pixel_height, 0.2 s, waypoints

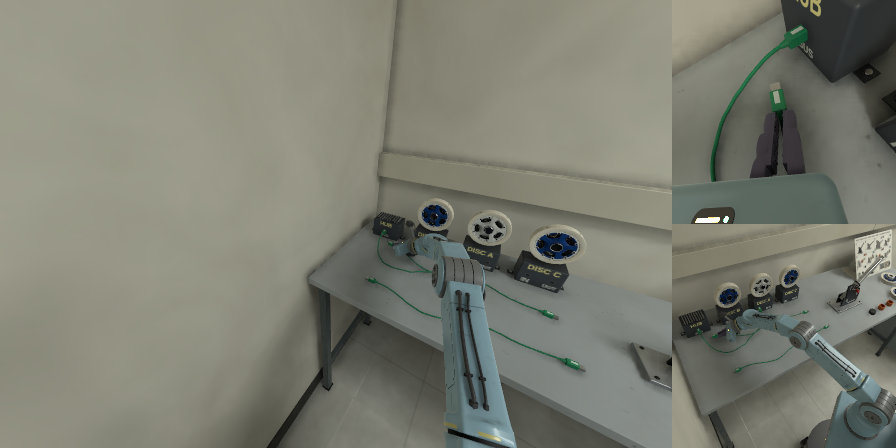R 272 589 837, -49 49 72, 83 1 56, 6. Base. Camera 625, 0 50 87, 100 0 0

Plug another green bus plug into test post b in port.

R398244045496526499494 B500500500
